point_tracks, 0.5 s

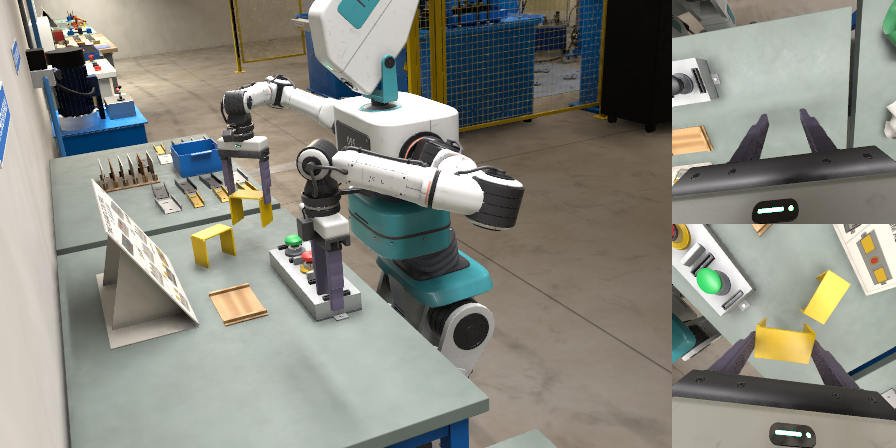R -233 -71 1859, 7 92 37, -92 -8 38, 97. L -11 131 1267, 8 93 37, 38 31 -87, 59. Base. Camera 1606, -8 -93 -37
0: (243.1, 153.8, 1.814)
1: (267.7, 198.0, 1.837)
2: (230.0, 195.2, 1.882)
10: (323.6, 234.1, 1.223)
11: (337.0, 303.0, 1.233)
12: (321.1, 285.8, 1.301)
base: (0.000, 0.000, 0.000)

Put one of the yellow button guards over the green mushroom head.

0: (262.3, 153.4, 1.742)
1: (280.9, 201.8, 1.751)
2: (255.1, 194.4, 1.821)
10: (323.7, 234.0, 1.223)
11: (337.1, 303.0, 1.233)
12: (321.2, 285.7, 1.301)
